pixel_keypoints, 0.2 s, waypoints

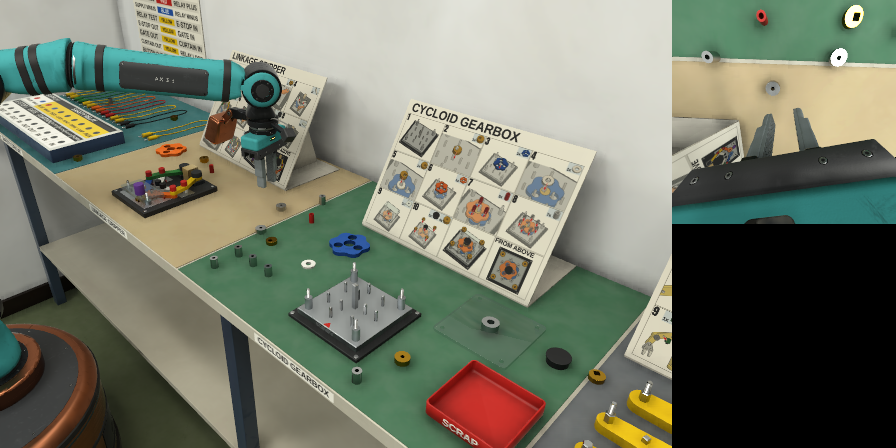R -163 -105 1315, 0 87 50, -51 43 -74, 27. Base. Camera 1498, 0 -87 -50

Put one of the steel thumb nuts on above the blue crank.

R439368504448435503436446503 B500500500
